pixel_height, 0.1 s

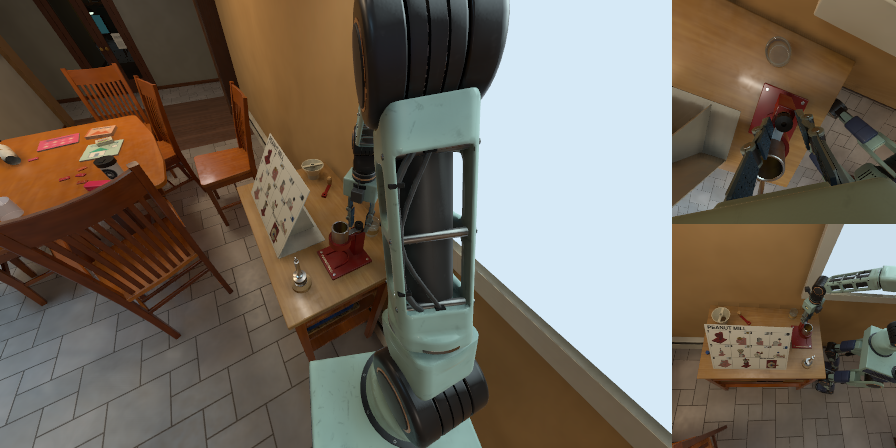R 75 535 489, 1 100 -1, 90 -1 -43, 41. Base. Head -8 48. Camera 699, 0 74 67, 100 0 0

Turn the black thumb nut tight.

R358222164500494500500
